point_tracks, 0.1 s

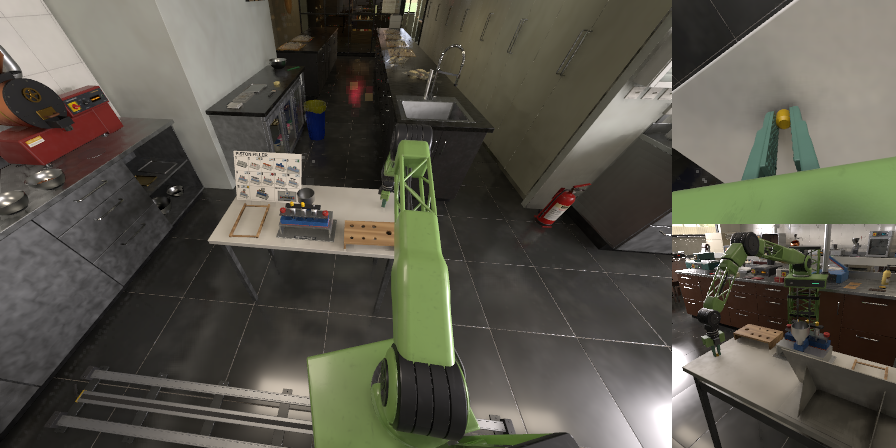R 299 -113 1411, 0 69 72, -35 68 -65, 16. Base. Camera 938, 0 -69 -72
0: (385.6, 189.8, 1.324)
1: (383.1, 203.2, 1.422)
2: (381.9, 206.8, 1.399)
base: (0.000, 0.000, 0.000)

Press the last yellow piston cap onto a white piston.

0: (385.6, 188.0, 1.313)
1: (383.0, 202.1, 1.408)
2: (382.1, 204.8, 1.391)
